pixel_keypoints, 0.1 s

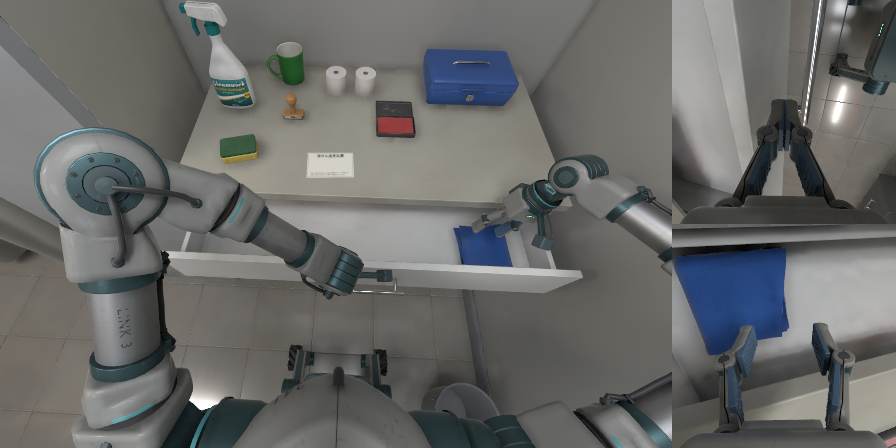R 374 12 696, -28 46 84, -96 -17 -22, 56. L 7 130 682, 1 24 97, -6 97 -24, 0. Base. Camera 1504, 0 -47 -88

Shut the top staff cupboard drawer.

R704452419679501433643492435 L502572504502582504502569504 B500500500
